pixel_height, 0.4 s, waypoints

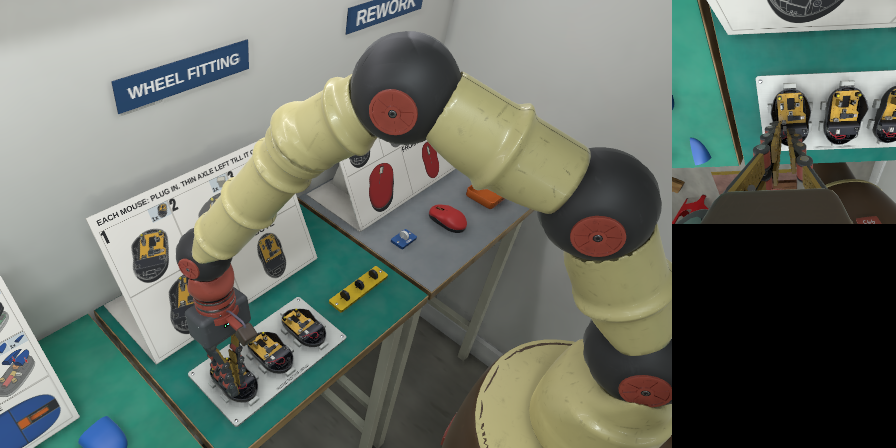R -113 864 552, 12 98 -12, 69 0 72, 10. Base. Camera 910, 5 66 75, 100 -8 0

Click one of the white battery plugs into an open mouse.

R234378045502500501500 B500500500
